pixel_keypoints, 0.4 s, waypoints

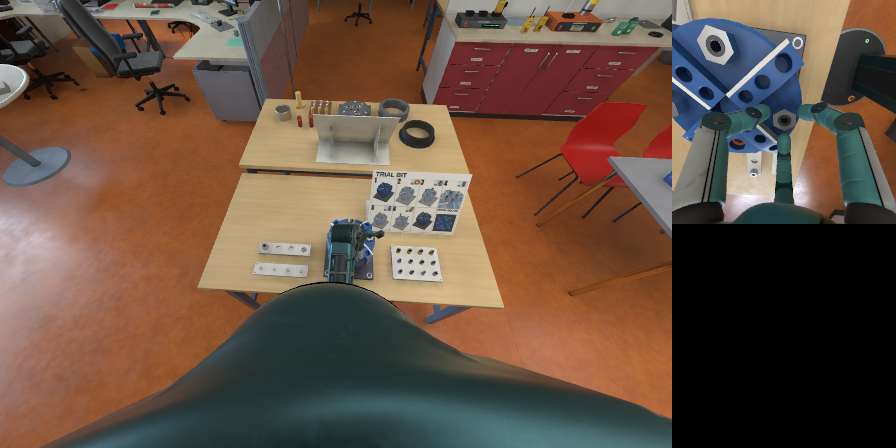R 55 101 830, 0 53 85, -45 76 -47, 38, tips 0 -28 153, 24 14 153, -24 14 152. Camera 964, 0 -53 -85

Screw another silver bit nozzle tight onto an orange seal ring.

R515518507515533504511549509i500500500m500500500
